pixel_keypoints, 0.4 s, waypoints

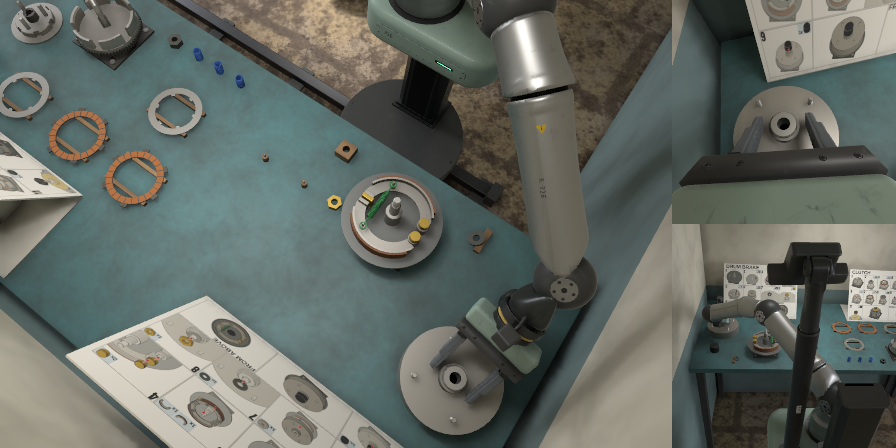R 182 233 765, -53 71 46, -70 -68 24, 60. Camera 863, 0 -33 -94

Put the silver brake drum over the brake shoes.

R670654507637756506597698506
